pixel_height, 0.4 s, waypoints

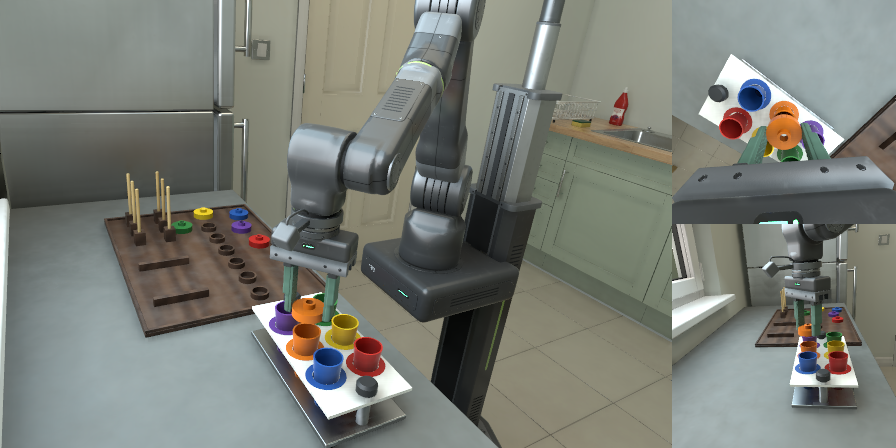R -2 391 616, 0 100 0, -95 0 32, 47. Base. Camera 523, 4 39 92, 100 -9 0

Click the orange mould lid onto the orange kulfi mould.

R307325098500500500490 B500500500
